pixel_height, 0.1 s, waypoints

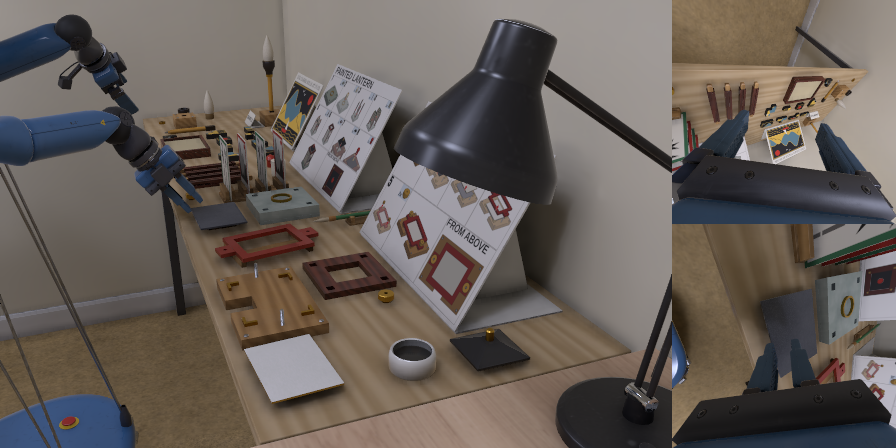R -324 485 1353, 55 81 20, 76 -59 28, 22. L -521 304 1630, 20 73 65, -41 -54 73, 94. Base. Camera 541, -1 37 93, 100 3 0

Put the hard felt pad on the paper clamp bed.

R192205045500499500500 L125094237499500501500 B500500500
